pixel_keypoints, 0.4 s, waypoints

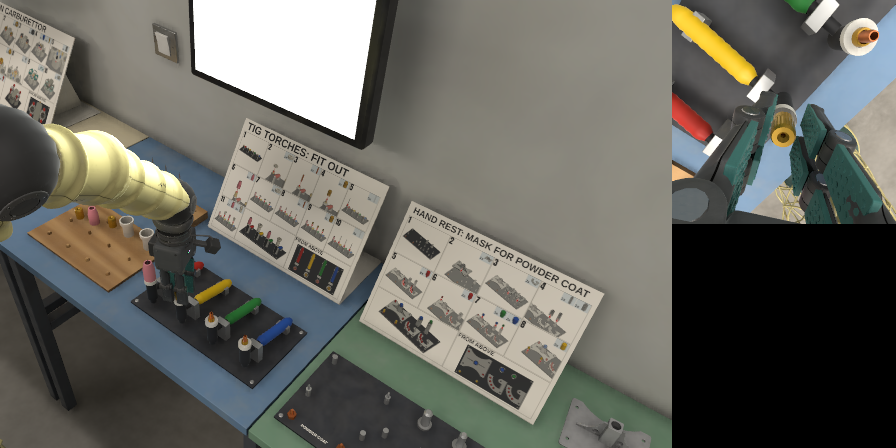R -323 135 1204, -11 76 64, -20 61 -77, 24. Base. Camera 1026, 10 -76 -64

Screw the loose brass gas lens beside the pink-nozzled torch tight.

R340531500343584499344607501 B501500500
